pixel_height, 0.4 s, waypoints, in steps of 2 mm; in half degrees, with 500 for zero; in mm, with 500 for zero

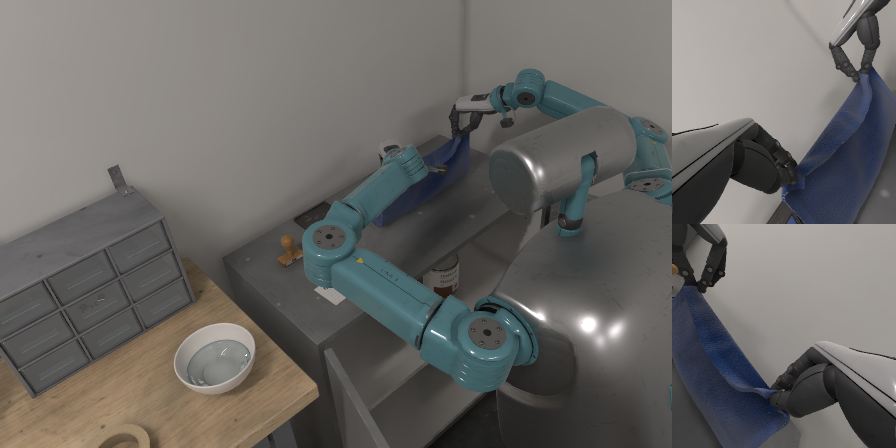R 225 772 1331, -28 93 22, -79 -35 50, 0, tips 15 39 124, 22 52 126, 3 50 125. L 40 772 1179, -10 90 43, 22 44 -87, 0, tips 14 -38 124, 22 -52 126, 5 -51 125. Camera 1735, -7 61 79, 99 12 0

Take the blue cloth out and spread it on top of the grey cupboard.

R482173437478501462500t506541476i496470483m503487492 L417216437469505494500t506458476i496529484m500513492
